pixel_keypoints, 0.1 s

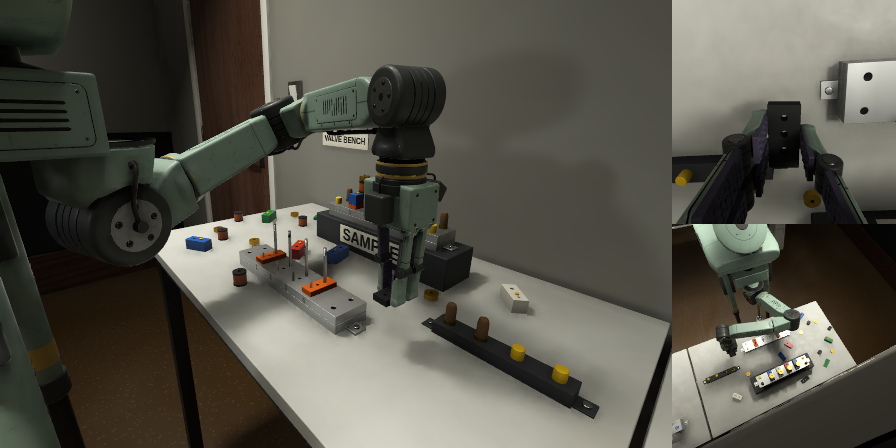R 82 85 466, 0 95 31, -60 -25 76, 25. Base. Camera 1175, 1 -95 -32

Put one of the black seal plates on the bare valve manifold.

R525424578530547584515537560
